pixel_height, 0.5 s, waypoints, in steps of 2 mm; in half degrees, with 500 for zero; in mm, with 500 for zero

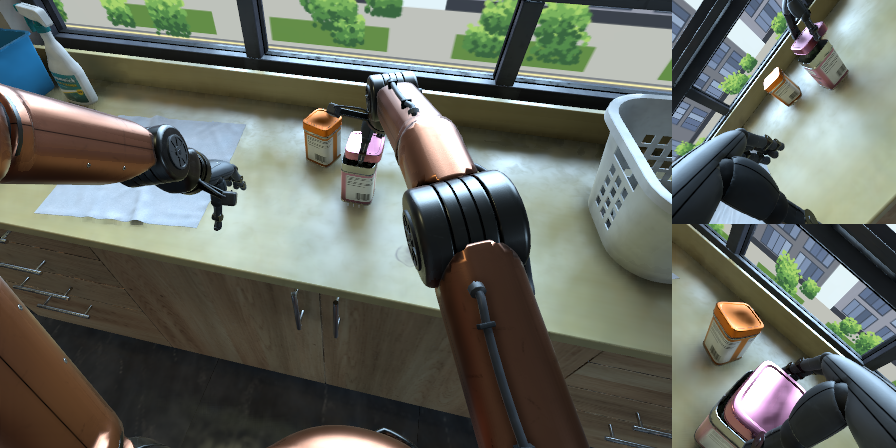R 62 483 634, -20 98 7, 25 -1 97, 78, tips 12 -4 104, 20 86 105, 5 86 106, -8 36 47. L -188 475 454, 0 100 0, -22 0 -97, 81, tips 13 10 103, 18 -89 104, 3 -89 105, -11 -90 102. Camera 1483, 0 76 65, 100 0 0

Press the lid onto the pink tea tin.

R360148492500500500485t500515501i499492502m500494501r500500500 L229203504
